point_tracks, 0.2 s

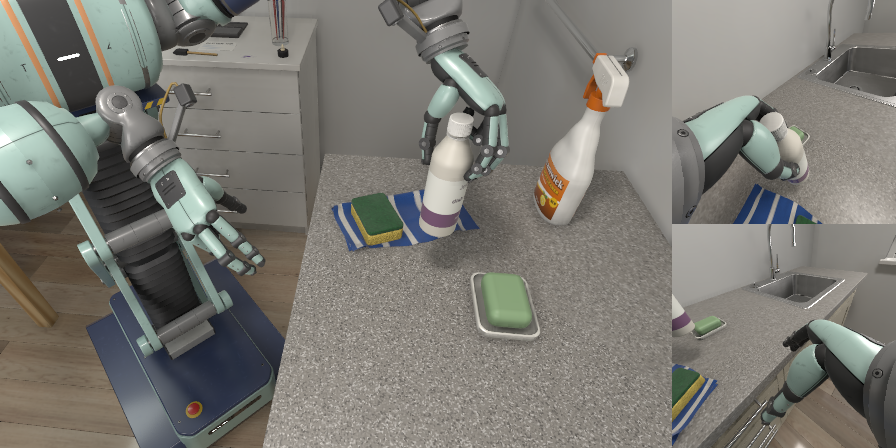R -128 14 601, 55 47 69, 29 66 -69, 96, tips 15 -12 123, 24 104 125, 6 106 125, -10 40 66. L 152 -79 555, -18 88 45, -84 -38 40, 46, tips 15 -15 124, 24 -75 125, 7 -76 125, -10 -42 56. Camera 531, 0 -72 -70
0: (176.2, 188.3, 0.519)
1: (239.1, 206.8, 0.641)
2: (251.3, 262.7, 0.561)
3: (0.015, -0.012, 0.123)
4: (0.024, 0.104, 0.125)
5: (0.006, 0.106, 0.125)
6: (-0.010, 0.040, 0.066)
10: (481.9, 66.6, 0.501)
11: (428.1, 154.4, 0.568)
12: (475.6, 170.4, 0.542)
13: (0.015, -0.015, 0.124)
14: (0.024, -0.075, 0.125)
15: (0.007, -0.076, 0.125)
16: (-0.010, -0.042, 0.056)

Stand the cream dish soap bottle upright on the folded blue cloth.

0: (176.2, 188.4, 0.519)
1: (239.1, 206.9, 0.641)
2: (251.2, 262.8, 0.561)
3: (0.015, -0.012, 0.124)
4: (0.024, 0.105, 0.124)
5: (0.006, 0.105, 0.125)
10: (480.8, 55.2, 0.537)
11: (434.4, 140.2, 0.601)
12: (468.9, 151.5, 0.581)
13: (0.016, -0.029, 0.123)
14: (0.023, -0.068, 0.124)
15: (0.006, -0.068, 0.123)
16: (-0.010, -0.041, 0.057)
